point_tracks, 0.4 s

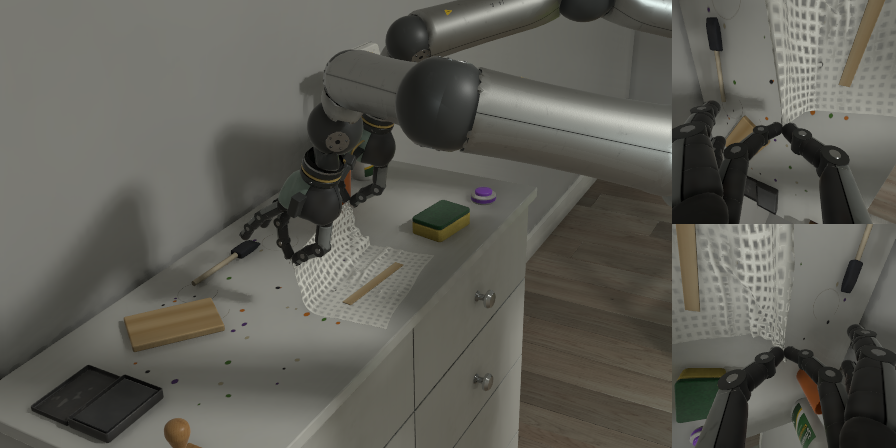R 26 -49 1596, -25 76 60, -91 -40 13, 0, tips 0 -9 146, 23 77 145, 0 7 148, -23 77 145. L -62 43 1417, -26 75 60, 80 52 -31, 0, tips 0 7 145, 23 -78 145, 0 -9 148, -23 -78 145. Camera 776, -5 -89 -45
0: (369.3, 136.8, 1.524)
1: (355.6, 196.5, 1.594)
2: (345.0, 191.9, 1.597)
3: (0.000, -0.009, 0.146)
4: (0.023, 0.077, 0.145)
5: (0.000, 0.007, 0.148)
6: (-0.023, 0.077, 0.145)
10: (313.8, 190.2, 1.344)
11: (299.6, 255.0, 1.414)
12: (289.2, 248.0, 1.420)
13: (0.000, 0.007, 0.145)
14: (0.023, -0.078, 0.145)
15: (0.000, -0.009, 0.148)
16: (-0.023, -0.078, 0.145)

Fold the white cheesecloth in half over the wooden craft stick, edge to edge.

0: (393.6, 142.2, 1.510)
1: (377.6, 201.9, 1.581)
2: (366.9, 197.0, 1.583)
3: (0.000, 0.002, 0.141)
4: (0.023, 0.078, 0.145)
5: (0.000, -0.010, 0.141)
6: (-0.023, 0.078, 0.145)
10: (340.0, 196.5, 1.329)
11: (323.5, 261.5, 1.398)
12: (312.9, 254.3, 1.404)
13: (0.000, -0.002, 0.141)
14: (0.023, -0.077, 0.145)
15: (0.000, 0.007, 0.140)
